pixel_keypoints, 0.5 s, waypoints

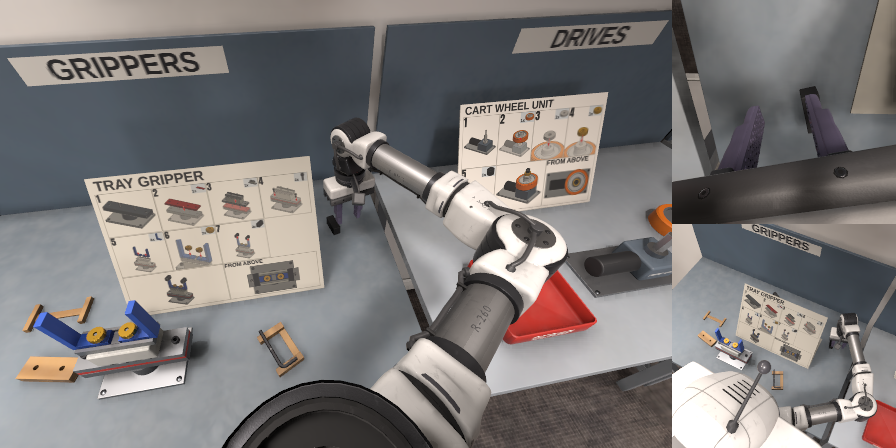R 31 -22 775, 0 68 74, -91 31 -28, 40. Base. Camera 624, 0 -68 -74

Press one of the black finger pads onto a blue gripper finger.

R498432526508480523487490524 B500500500
